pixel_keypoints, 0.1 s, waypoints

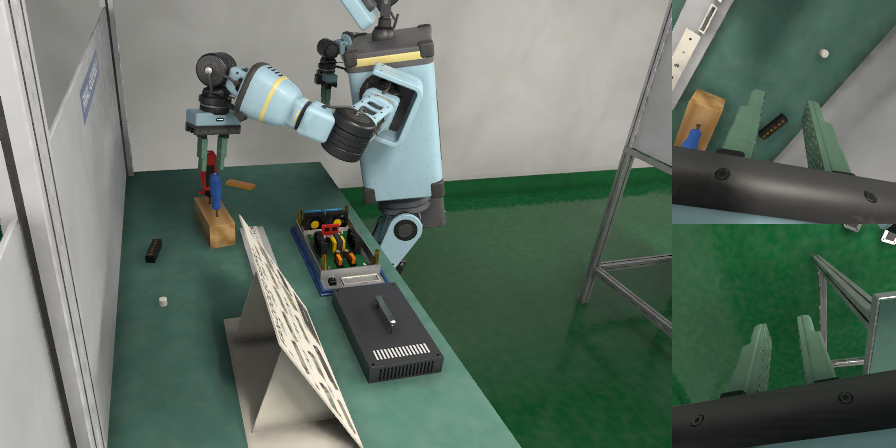R -42 -480 2256, -6 89 46, 38 44 -81, 24. L -279 -133 1275, -13 93 34, -74 14 -66, 34. Base. Camera 806, 6 -88 -46

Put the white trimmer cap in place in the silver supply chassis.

R490273500 L365379507350456510374458499 B500500500
